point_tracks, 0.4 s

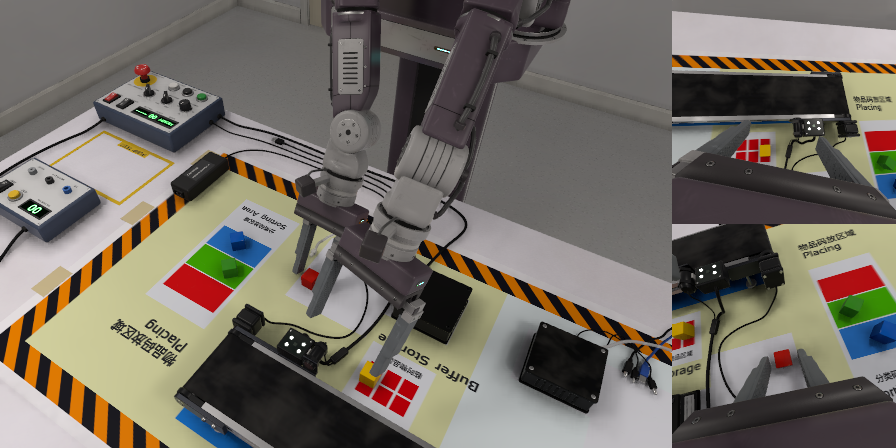R -41 86 859, -28 88 38, -83 -42 38, 46. L 15 149 660, -35 84 41, -70 -53 48, 110. Camera 1456, 1 -69 -73
0: (330.3, 210.9, 0.814)
1: (327.1, 281.0, 0.846)
2: (296.6, 263.8, 0.871)
10: (380.7, 262.2, 0.610)
11: (313.1, 304.8, 0.691)
12: (381.9, 366.7, 0.628)

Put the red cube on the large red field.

0: (329.4, 213.8, 0.815)
1: (326.4, 283.9, 0.847)
2: (295.8, 266.7, 0.872)
10: (380.8, 261.8, 0.610)
11: (313.2, 304.5, 0.691)
12: (382.0, 366.4, 0.628)
